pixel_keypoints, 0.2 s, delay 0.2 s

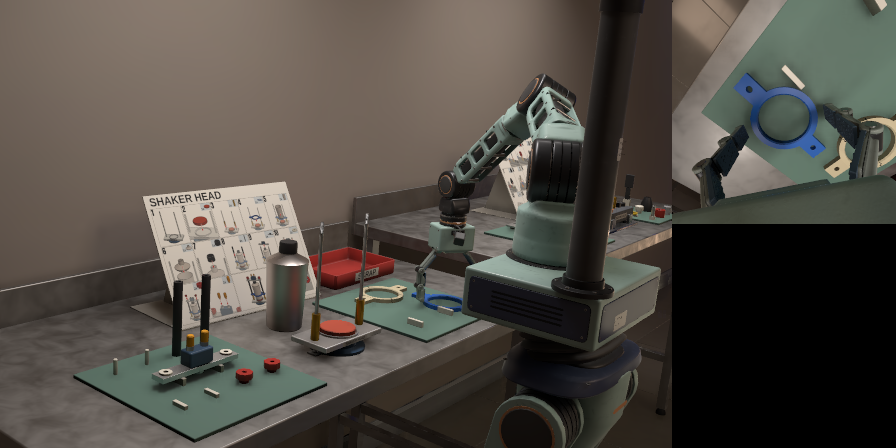R 268 178 2010, -6 97 22, -94 1 -34, 124. Base. Camera 619, 7 -97 -22

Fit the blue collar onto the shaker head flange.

R612539501634608501581612501 B500500500
